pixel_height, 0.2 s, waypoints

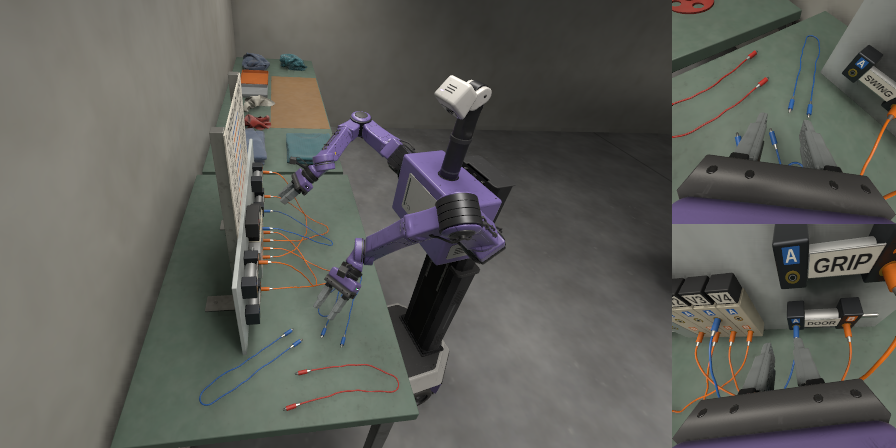R -139 791 1098, -71 67 -22, -30 0 96, 28. L 37 850 626, -50 68 -54, -73 0 68, 46. Base. Camera 954, 5 64 77, 100 -8 0

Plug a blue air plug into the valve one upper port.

R287191215502453497500 L329311064499476500500 B500500500
